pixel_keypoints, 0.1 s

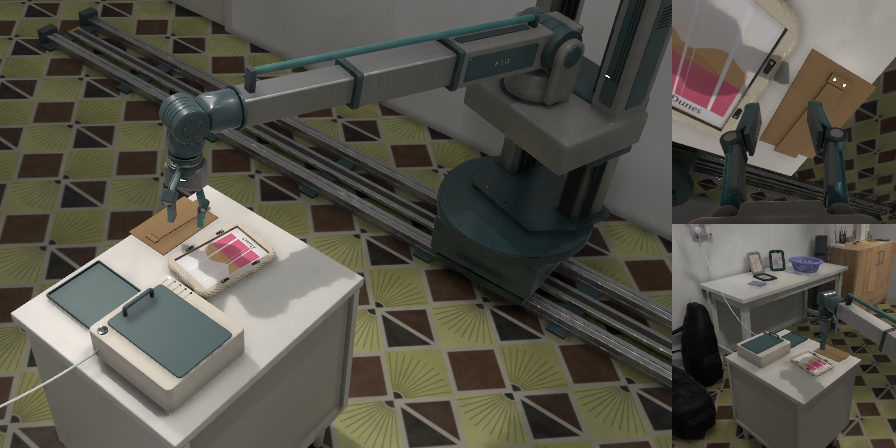R -292 -15 1588, -10 75 65, -99 -17 4, 46. Base. Camera 1128, 5 -75 -66

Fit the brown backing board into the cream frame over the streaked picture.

R333414500351494497322480504 B500500500
